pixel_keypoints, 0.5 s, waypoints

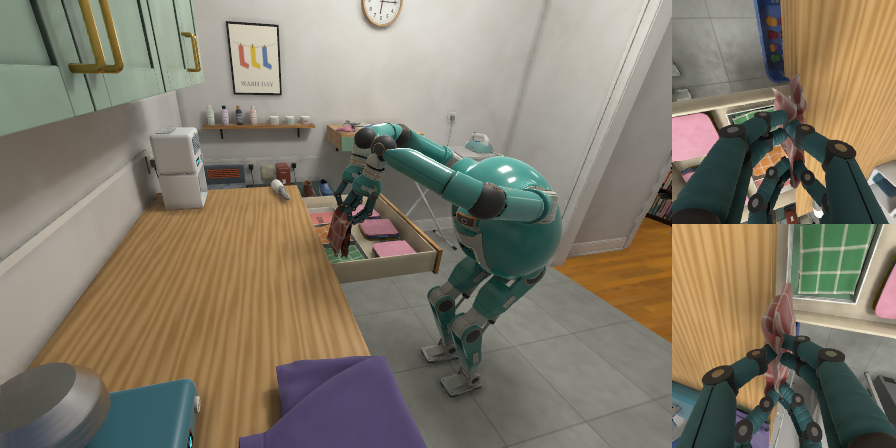R 34 -52 1023, -26 94 24, 88 13 46, 0, tips 0 -15 145, 12 1 147, -12 2 146. L 56 -19 954, -33 82 47, -94 -23 -26, 0, tips 0 9 146, 12 -4 146, -12 -2 147. Base. Camera 1433, 3 -90 -44

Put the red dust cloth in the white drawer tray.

R517421520505471520510472520t500519491i500486493m500487493 L528436522511483520518487523t500478488i500515493m500517491 B500500500
